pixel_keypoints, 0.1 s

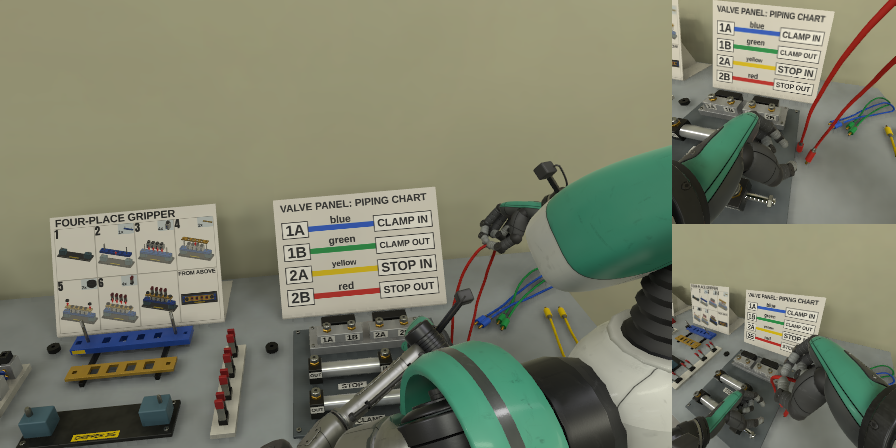R 285 45 1009, -60 77 22, -23 -43 87, 0, tips 17 36 107, 19 52 108, 7 44 66, -10 42 59, -22 41 53. L 222 247 1065, 59 50 63, 52 35 -78, 13, tips 15 -27 124, 15 -67 125, 6 -43 74, -10 -40 66, -22 -39 59. Base. Camera 1673, -6 -89 -45

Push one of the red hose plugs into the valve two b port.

R689461500t501505497i501496498m500500499r500500499l500499499 L573639527610685515601672516t500500500i500500500m499500500r500501499l501500499 B500500500
